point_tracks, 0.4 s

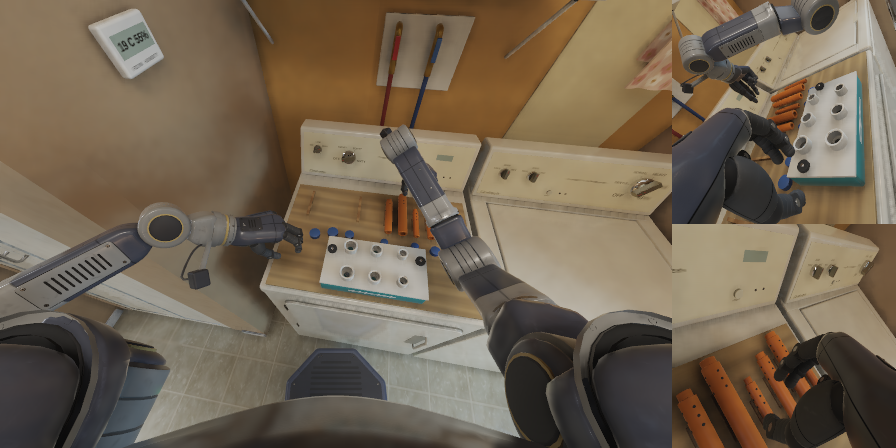R 246 -109 722, 0 58 82, 94 -28 20, 35, tips 15 22 124, 23 72 125, 6 72 125, -10 40 66, -22 39 59. L -116 62 525, 26 48 84, -91 42 4, 35, tips 15 -22 125, 24 -72 126, 7 -72 126, -10 -40 66, -21 -39 60. Base. Head 0 55. Camera 1604, 0 -57 -82
0: (423.7, 159.2, 0.623)
1: (404.0, 191.5, 0.716)
2: (418.9, 187.2, 0.727)
3: (0.015, 0.022, 0.124)
4: (0.023, 0.072, 0.125)
5: (0.006, 0.072, 0.125)
6: (-0.010, 0.040, 0.066)
7: (-0.022, 0.039, 0.059)
10: (257.2, 225.6, 0.424)
11: (274.8, 254.4, 0.526)
12: (295.9, 244.5, 0.524)
13: (0.015, -0.022, 0.125)
14: (0.024, -0.072, 0.126)
15: (0.007, -0.072, 0.126)
16: (-0.010, -0.040, 0.066)
17: (-0.021, -0.039, 0.060)
base: (0.000, 0.000, 0.000)
head: (0.000, 0.959)

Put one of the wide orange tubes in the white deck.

0: (419.9, 169.1, 0.653)
1: (401.5, 198.9, 0.746)
2: (415.8, 194.7, 0.757)
3: (0.014, 0.022, 0.124)
6: (-0.010, 0.040, 0.065)
7: (-0.021, 0.039, 0.059)
10: (262.8, 235.8, 0.454)
11: (278.4, 261.2, 0.556)
12: (298.5, 251.8, 0.554)
13: (0.014, -0.021, 0.125)
14: (0.024, -0.072, 0.125)
17: (-0.021, -0.039, 0.059)
head: (-0.002, 0.959)
